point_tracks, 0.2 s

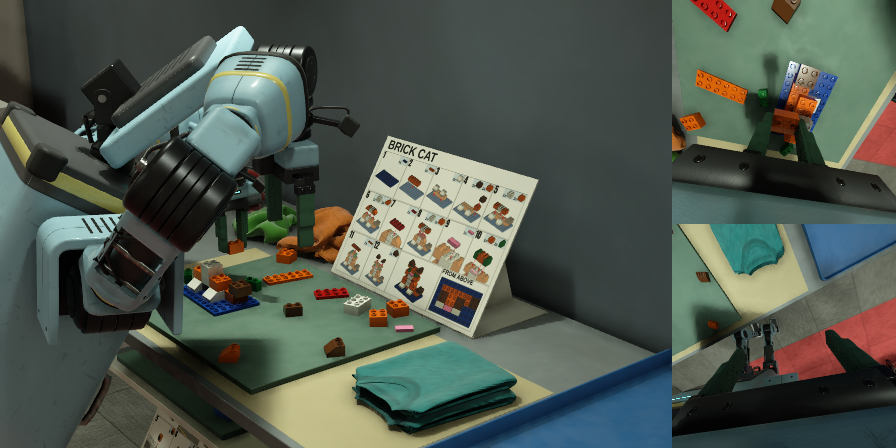R -63 1 1512, 1 95 31, 38 29 -88, 110. L -196 37 2121, 2 95 31, -80 20 -57, 31. Base. Camera 1613, -1 -95 -31
0: (286.0, 136.9, 1.474)
1: (272.6, 210.1, 1.569)
2: (305.7, 237.7, 1.455)
10: (228.6, 181.6, 2.084)
11: (220.0, 245.3, 2.107)
12: (242.9, 239.6, 2.136)
base: (0.000, 0.000, 0.000)

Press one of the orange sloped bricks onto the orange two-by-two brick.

0: (286.0, 136.9, 1.475)
1: (272.6, 210.2, 1.569)
2: (305.8, 237.7, 1.455)
10: (205.8, 180.5, 2.103)
11: (204.5, 241.9, 2.136)
12: (213.8, 239.8, 2.146)
